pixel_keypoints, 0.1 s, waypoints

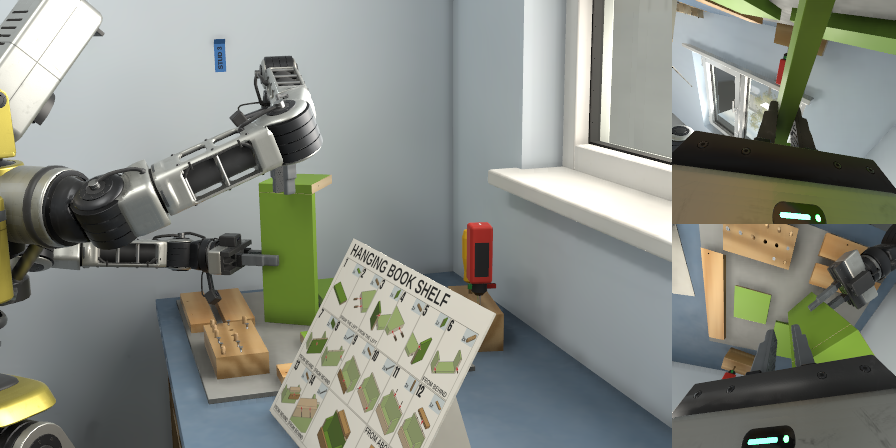R -97 -69 1764, 3 98 22, -67 -14 73, 22. L -119 68 1874, 95 3 -32, 32 -21 92, 18. Base. Camera 613, -3 -98 -22

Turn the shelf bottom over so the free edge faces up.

R440397451443501448443493455 L382511494439513490436518499
